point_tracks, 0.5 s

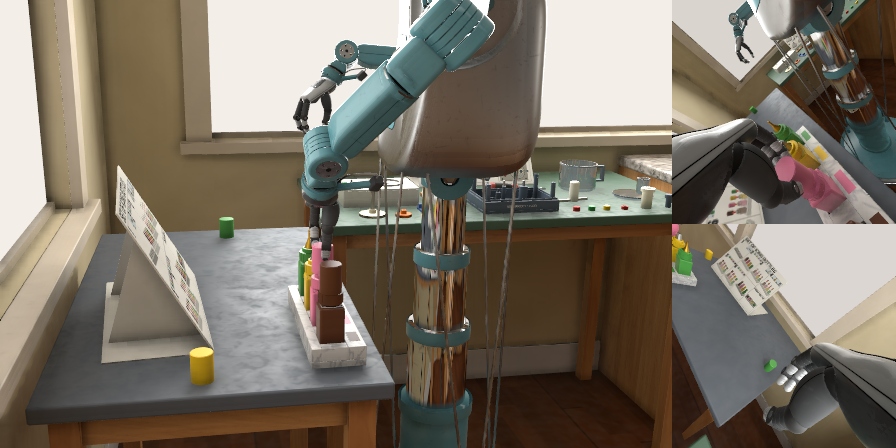R -57 -261 2120, -1 97 26, -87 12 -48, 35, tips 16 22 124, 21 72 126, 4 72 125. L -22 44 1392, -2 96 29, 17 29 -94, 30, tips 15 -25 124, 21 -70 125, 4 -69 125. Base. Camera 588, 1 -96 -26
0: (314.1, 82.9, 2.089)
1: (322.8, 126.8, 2.133)
2: (305.0, 128.0, 2.107)
3: (0.016, 0.022, 0.124)
4: (0.021, 0.072, 0.126)
5: (0.004, 0.072, 0.125)
10: (323.4, 182.4, 1.357)
11: (324.8, 252.0, 1.369)
12: (320.6, 243.2, 1.416)
13: (0.015, -0.025, 0.124)
14: (0.021, -0.070, 0.125)
15: (0.004, -0.069, 0.125)
base: (0.000, 0.000, 0.000)

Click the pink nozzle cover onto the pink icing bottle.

0: (314.1, 82.9, 2.089)
1: (322.8, 126.8, 2.133)
2: (304.9, 128.0, 2.107)
3: (0.016, 0.021, 0.124)
10: (323.2, 188.4, 1.360)
11: (323.6, 256.3, 1.379)
12: (320.7, 250.2, 1.411)
13: (0.017, -0.051, 0.116)
14: (0.020, -0.052, 0.120)
15: (0.005, -0.060, 0.122)
